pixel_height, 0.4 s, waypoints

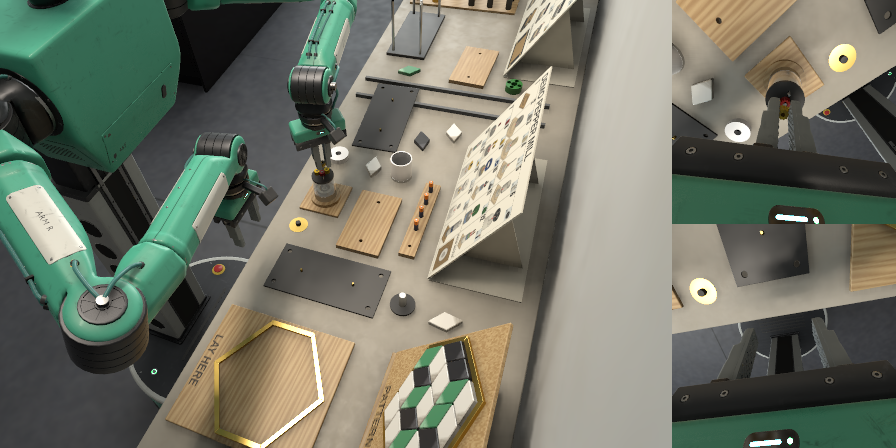R -263 842 706, 0 100 0, -37 0 -93, 59. L -111 844 885, 0 100 0, -94 0 -33, 11. Base. Camera 975, -7 77 64, 100 10 0

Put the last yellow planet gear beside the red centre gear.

R246227133500500500500 L322169117499501500489 B500500500
